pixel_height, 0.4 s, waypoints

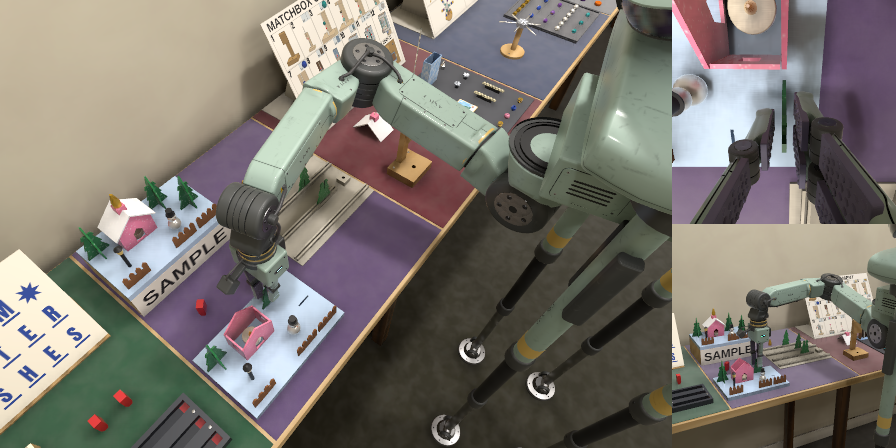R -125 764 390, 0 100 0, -79 0 62, 14. Base. Camera 827, 0 82 58, 100 0 0

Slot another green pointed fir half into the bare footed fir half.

R265265124 B500500500
